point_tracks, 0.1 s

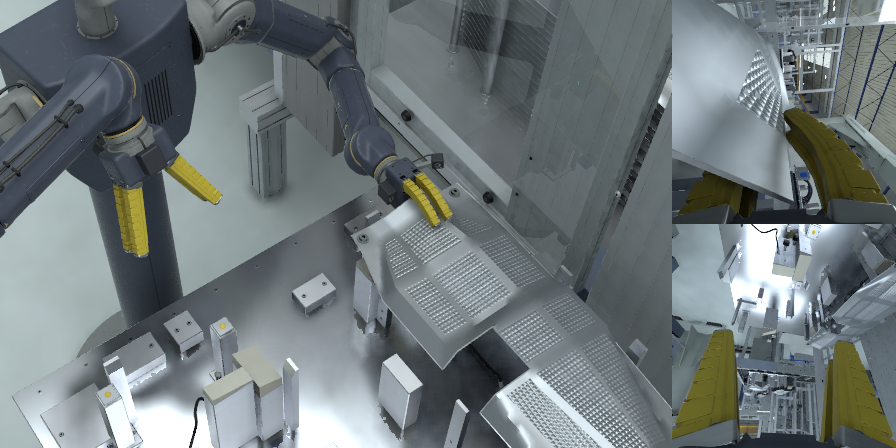R -236 4 1582, 35 80 48, 71 -56 42, 110. L 202 4 2030, 57 64 -51, 3 -64 -77, 2. Camera 1874, 3 -58 -81
0: (139.7, 158.4, 1.524)
1: (140.7, 251.2, 1.554)
2: (208.8, 201.6, 1.609)
10: (403.3, 185.8, 2.091)
11: (442.0, 221.5, 2.021)
12: (440.8, 228.8, 2.038)

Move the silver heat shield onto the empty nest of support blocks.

0: (139.7, 158.3, 1.524)
1: (140.7, 251.2, 1.554)
2: (208.8, 201.5, 1.609)
10: (403.3, 185.3, 2.086)
11: (442.4, 216.3, 2.008)
12: (441.9, 223.9, 2.022)
